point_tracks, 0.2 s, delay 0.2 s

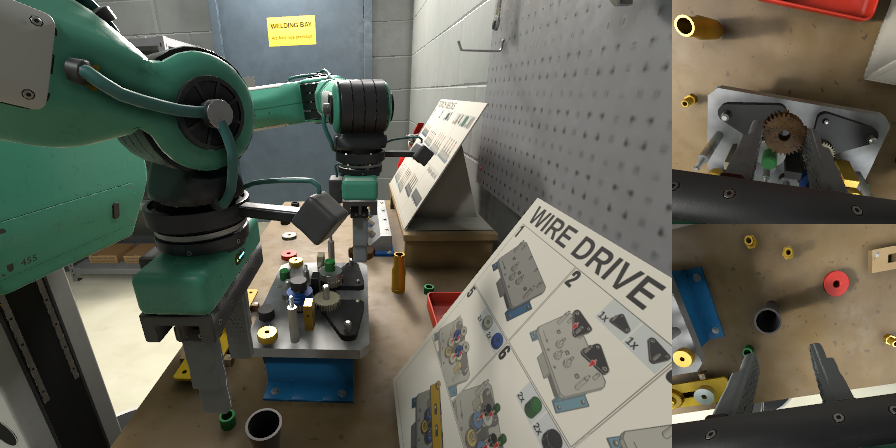R -91 123 294, 4 93 36, -7 36 -93, 48. L 38 37 542, 3 93 36, -7 36 -93, 38. Base. Camera 379, -4 -93 -36
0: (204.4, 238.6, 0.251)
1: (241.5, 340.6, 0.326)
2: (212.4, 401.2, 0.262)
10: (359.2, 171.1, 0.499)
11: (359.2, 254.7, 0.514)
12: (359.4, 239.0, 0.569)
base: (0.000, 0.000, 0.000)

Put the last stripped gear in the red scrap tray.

0: (204.2, 238.7, 0.251)
1: (241.3, 340.6, 0.326)
2: (212.2, 401.3, 0.262)
10: (426.5, 183.0, 0.488)
11: (424.5, 266.4, 0.508)
12: (419.4, 252.1, 0.553)
